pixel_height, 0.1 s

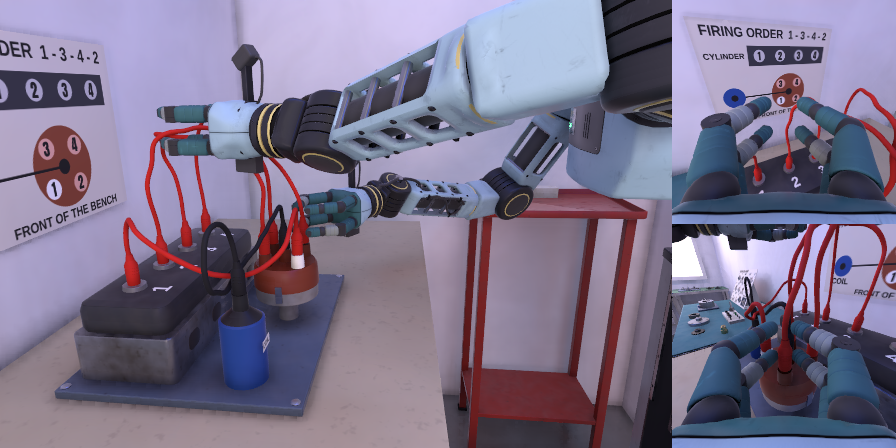R -53 196 714, -69 0 -73, -73 0 69, 12, tips 18 -14 131, 19 15 131, -19 17 131, -19 -15 131. L -196 39 595, -86 -1 51, 51 1 86, 25, tips 19 21 131, 19 -21 131, -19 -21 131, -19 21 131. Base. Camera 366, -1 28 96, 100 2 0

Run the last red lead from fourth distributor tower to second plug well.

R305218170500500500491t500505500i500495500m500501500r500501500 L181126327500500500501t500500500i500500500m500500500r500500500 B500500500
